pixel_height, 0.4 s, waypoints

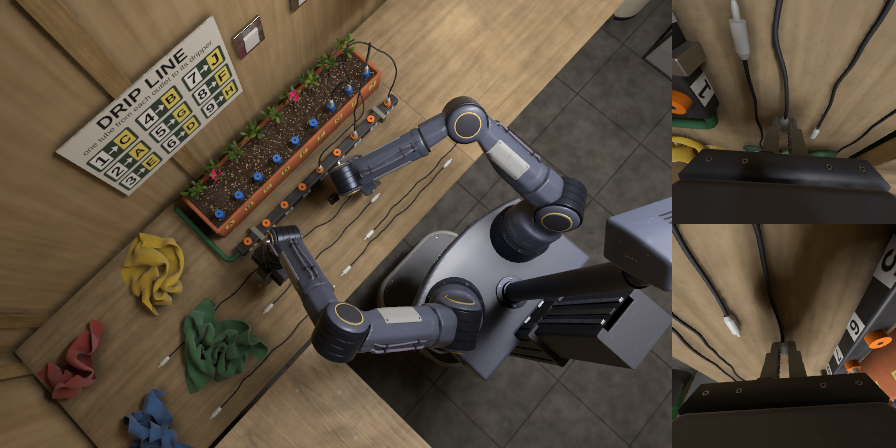R 99 1275 422, 32 88 36, -72 -2 69, 11. L -196 1276 112, -33 87 -35, 73 0 -68, 11. Base. Camera 1307, 0 98 21, 100 0 0

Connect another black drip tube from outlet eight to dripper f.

R380153112488525545489 L276238138542489475489 B500500500
